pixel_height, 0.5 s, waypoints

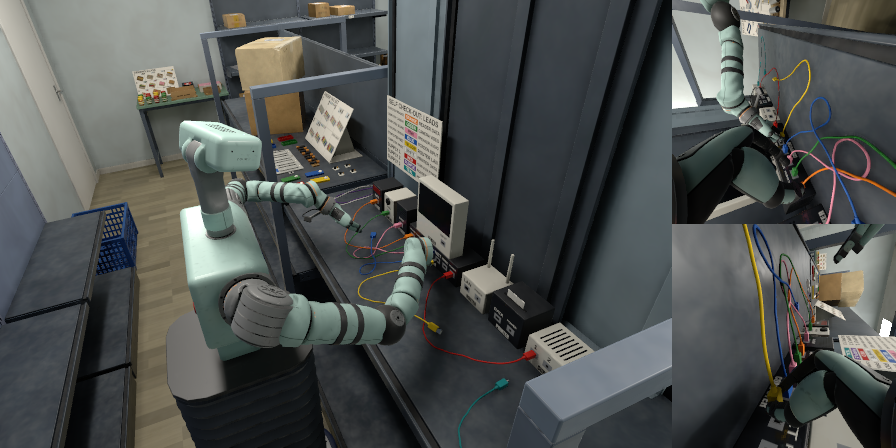R 243 838 1068, 58 77 25, -37 -2 93, 5, tips 13 26 104, 13 50 106, 6 38 53. L 18 767 1183, 57 72 41, -58 -1 82, 14, tips 13 -20 104, 13 -58 105, 5 -36 62. Base. Camera 882, -4 53 85, 100 7 0

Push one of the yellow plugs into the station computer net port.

R427260045500500500495t501509497i501491497 L355227115500500500499t500500500i500500500m500500500 B500500500
